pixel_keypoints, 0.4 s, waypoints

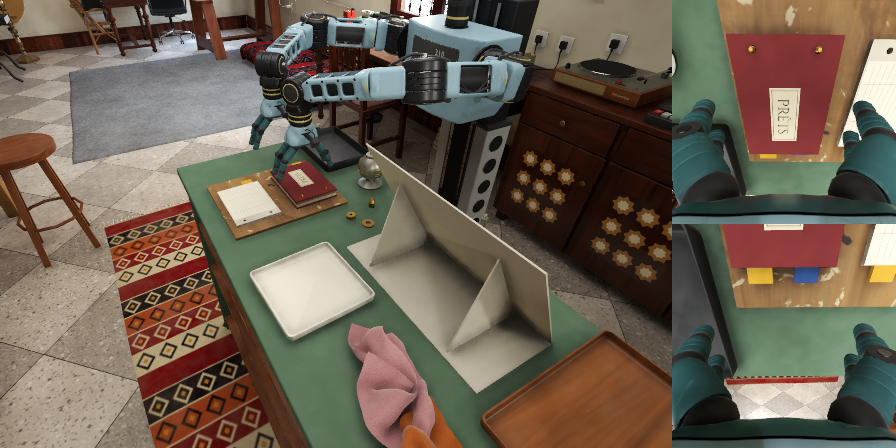R -178 -259 1182, 0 78 62, -87 31 -39, 112, tips 19 -77 124, 19 77 124, -19 77 124, -19 -77 125. L -92 -155 1074, 0 78 62, -87 31 -39, 112, tips 19 77 124, 19 -77 125, -19 -77 125, -19 76 125. Base. Camera 621, 0 -78 -62

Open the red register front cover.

R438315500t500500500i500499500m500500500r500500500 L465379528t500500500i500500500m500500500r500500500 B500500500
